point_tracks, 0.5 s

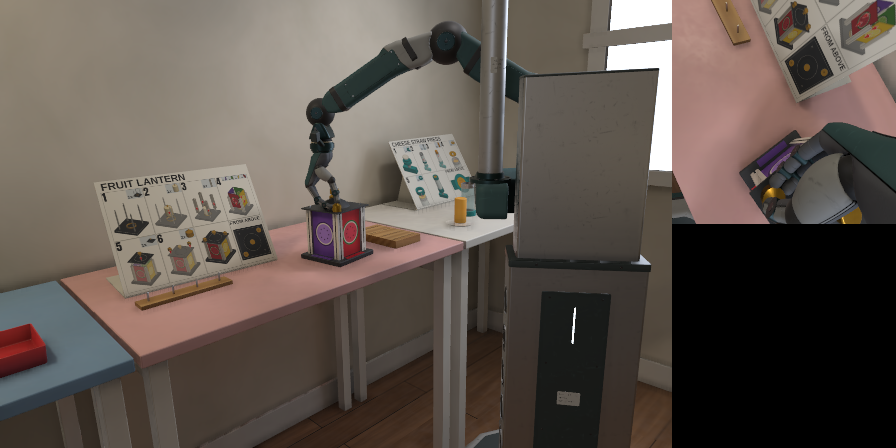R -8 -59 1343, 56 82 -10, -67 52 53, 13, tips 16 34 124, 21 60 125, 4 64 125. Base. Camera 437, -4 -97 -24
0: (307.0, 164.7, 1.355)
1: (336.2, 197.6, 1.334)
2: (328.0, 204.3, 1.352)
3: (0.016, 0.034, 0.124)
4: (0.021, 0.060, 0.125)
5: (0.004, 0.064, 0.125)
base: (0.000, 0.000, 0.000)

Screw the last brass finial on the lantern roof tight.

0: (307.4, 163.7, 1.353)
1: (337.3, 196.4, 1.335)
2: (328.8, 203.3, 1.352)
3: (0.016, 0.033, 0.124)
5: (0.004, 0.065, 0.125)
